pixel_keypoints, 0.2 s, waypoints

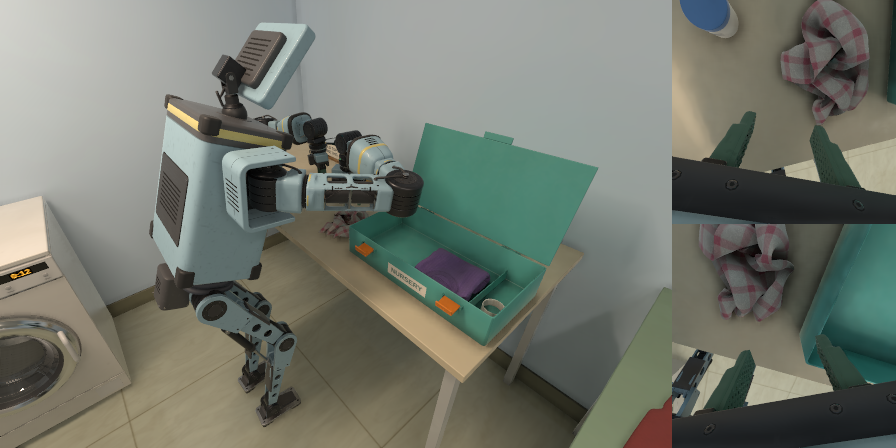R 46 -86 1170, 2 84 54, 94 17 -29, 67. L -51 -174 1330, 13 88 46, 24 42 -87, 60. Base. Camera 1547, -2 -84 -55

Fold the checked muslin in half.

R509417498499463494519466502 L480395509490440509484435500 B500500500
